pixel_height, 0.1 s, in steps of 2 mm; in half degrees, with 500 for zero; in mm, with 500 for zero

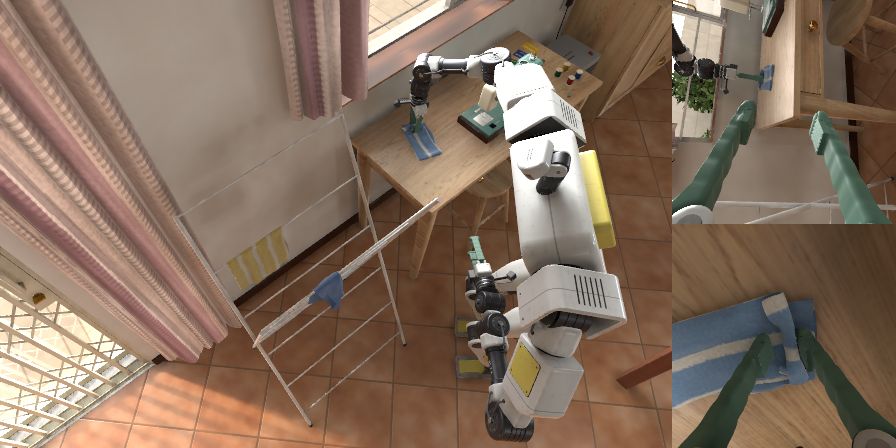R 295 1621 1487, -1 100 0, -24 0 97, 26. L 441 1525 816, -1 27 96, 9 96 -27, 61. Camera 2408, -3 85 52, 100 4 0

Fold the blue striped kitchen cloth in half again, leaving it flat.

R413125393502500500500 L473247441
